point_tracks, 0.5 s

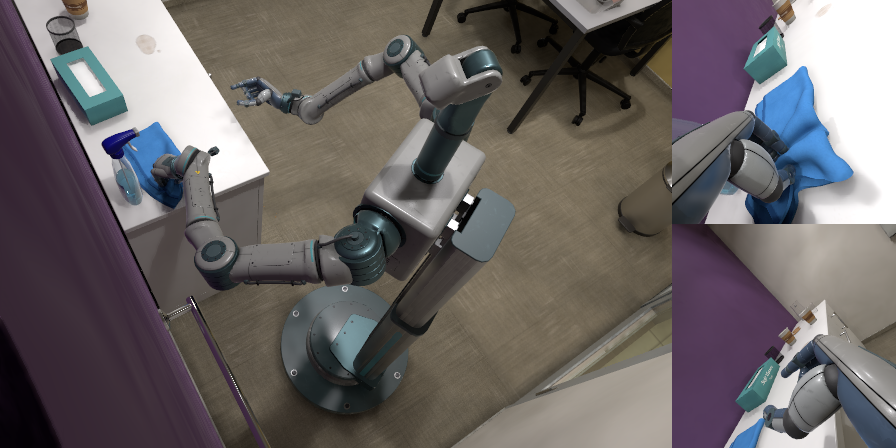R -295 -390 1499, -91 31 -26, -38 -87 31, 23, tips 16 19 122, 15 76 123, 6 36 86, -9 31 79, -18 32 70. L -468 -130 1439, -16 46 87, 82 55 -14, 5, tips 15 -40 120, 21 -61 122, 4 -60 122, -13 -56 120, -28 -57 107. Camera 2075, 15 -48 -87
0: (274.7, 84.2, 1.531)
1: (239.3, 99.1, 1.493)
2: (234.8, 87.9, 1.506)
3: (0.016, 0.019, 0.122)
4: (0.015, 0.076, 0.123)
5: (0.006, 0.036, 0.086)
6: (-0.009, 0.031, 0.079)
7: (-0.018, 0.032, 0.070)
10: (168.0, 153.7, 1.335)
11: (176.8, 180.4, 1.438)
12: (170.0, 175.6, 1.441)
13: (0.015, -0.040, 0.120)
14: (0.021, -0.061, 0.122)
15: (0.004, -0.060, 0.122)
16: (-0.013, -0.056, 0.120)
17: (-0.028, -0.057, 0.107)

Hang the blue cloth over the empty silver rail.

0: (274.8, 84.2, 1.531)
1: (239.3, 99.0, 1.493)
2: (234.9, 88.0, 1.506)
3: (0.015, 0.019, 0.122)
5: (0.006, 0.036, 0.087)
6: (-0.009, 0.032, 0.077)
7: (-0.018, 0.032, 0.071)
10: (194.5, 146.2, 1.365)
11: (200.9, 172.5, 1.468)
12: (195.8, 168.7, 1.471)
13: (0.017, -0.055, 0.113)
14: (0.020, -0.048, 0.118)
15: (0.004, -0.055, 0.120)
16: (-0.013, -0.055, 0.120)
17: (-0.028, -0.057, 0.108)
